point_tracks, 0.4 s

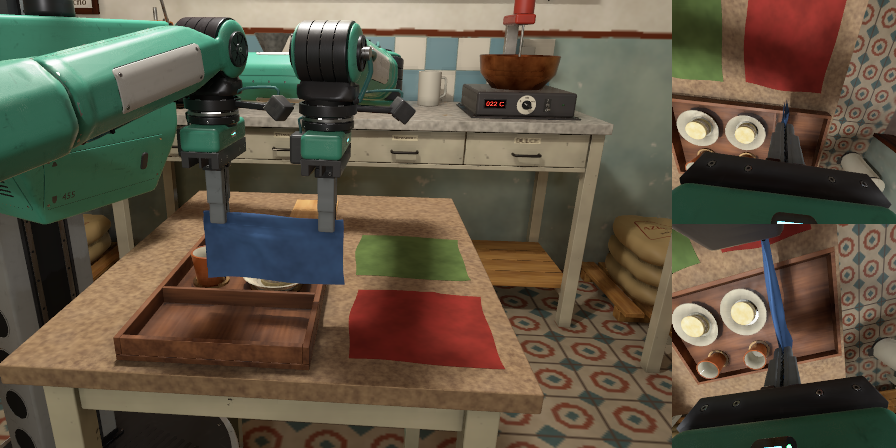R -155 -15 699, -2 94 34, -13 33 -93, 2. L -12 -4 680, -1 94 34, -13 33 -93, 2. Base. Camera 373, 1 -94 -34
0: (213.2, 121.4, 0.658)
1: (221.6, 209.3, 0.709)
2: (216.0, 214.3, 0.688)
10: (326.9, 127.5, 0.639)
11: (324.9, 222.8, 0.669)
12: (327.4, 217.3, 0.690)
base: (0.000, 0.000, 0.000)

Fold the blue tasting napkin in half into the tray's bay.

0: (171.1, 133.7, 0.660)
1: (181.6, 220.6, 0.710)
2: (176.3, 225.6, 0.691)
10: (283.0, 138.1, 0.651)
11: (283.3, 231.1, 0.682)
12: (285.7, 225.8, 0.701)
base: (0.000, 0.000, -0.001)
